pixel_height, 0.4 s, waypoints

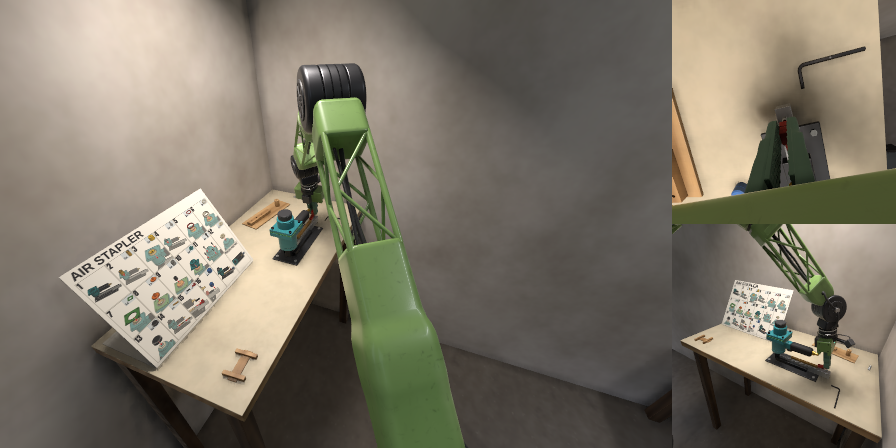R -92 657 1013, 7 98 18, 94 0 -34, 10. Base. Head -23 35. Camera 707, 0 57 82, 100 0 0

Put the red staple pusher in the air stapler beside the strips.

R312216042482500506490 B500500500
